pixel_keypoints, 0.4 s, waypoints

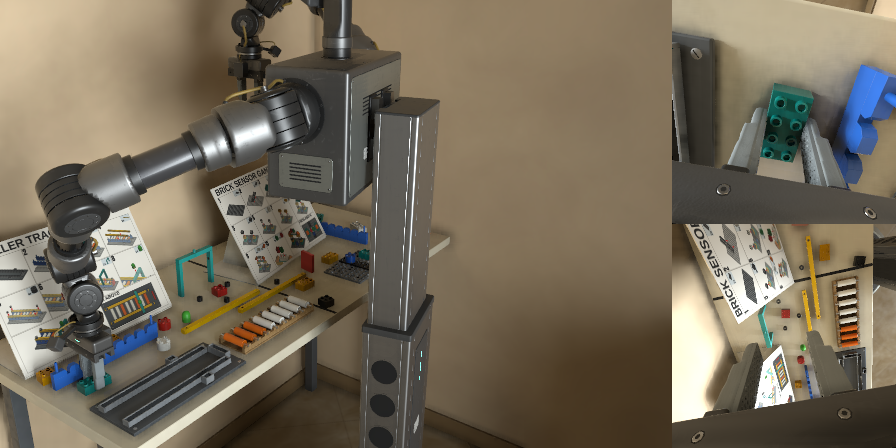R -225 -314 1762, -2 93 36, 83 21 -52, 41. L -520 334 1436, -2 93 36, -78 -24 58, 31. Base. Camera 855, 2 -93 -36

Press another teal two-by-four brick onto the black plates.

R413252500406319500423323500 L252644496256714491262720503 B500500499
